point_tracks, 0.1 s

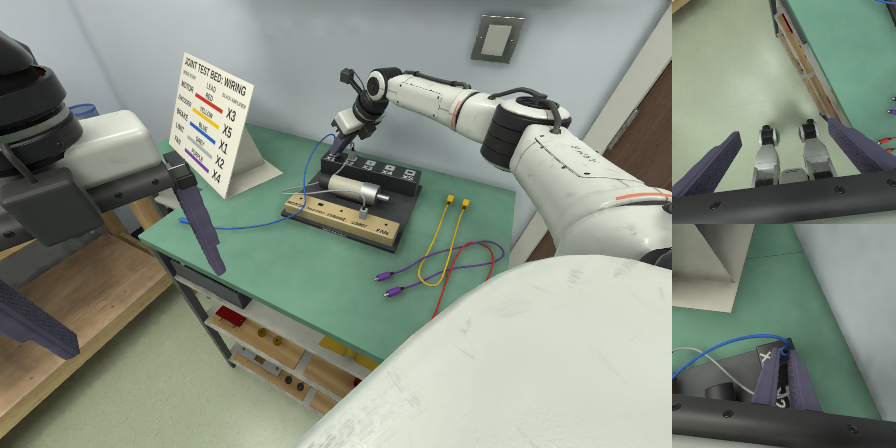R 3 -214 816, -38 28 88, 76 -44 47, 13. L -188 73 286, 0 72 69, 76 -45 47, 128. Base. Head -40 44. Camera 496, 0 -72 -69
0: (354.7, 123.1, 0.710)
1: (331.7, 149.6, 0.808)
2: (340.4, 145.9, 0.823)
10: (69.7, 203.8, 0.203)
11: (217.6, 258.5, 0.320)
12: (56.8, 343.7, 0.251)
base: (0.000, 0.000, 0.000)
head: (-0.702, 0.766)

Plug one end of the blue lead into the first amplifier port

0: (354.0, 129.1, 0.721)
1: (333.4, 154.2, 0.822)
2: (338.7, 151.9, 0.832)
10: (71.8, 202.1, 0.205)
11: (218.1, 257.4, 0.322)
12: (58.3, 341.6, 0.253)
